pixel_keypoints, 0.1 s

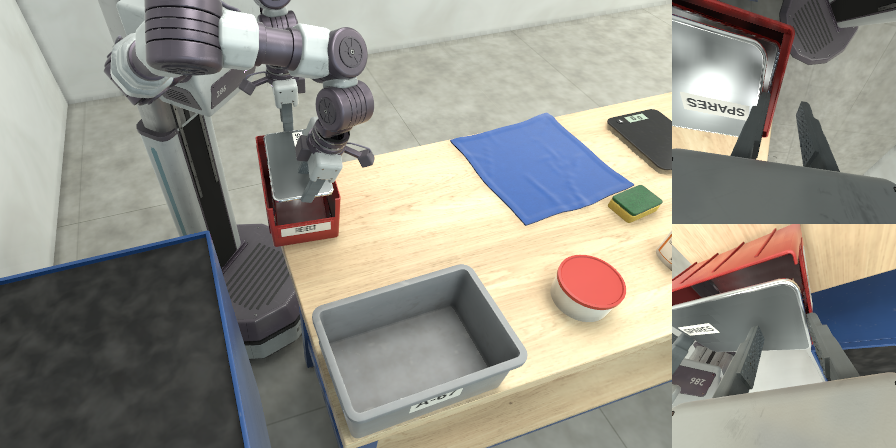R -61 -78 938, -33 49 81, 13 87 -47, 57. L -112 -224 1088, 0 65 76, -21 -74 64, 35. Camera 804, 0 -66 -75

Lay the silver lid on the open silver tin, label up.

R487401526466432521470476526 L446304518449357518453382514
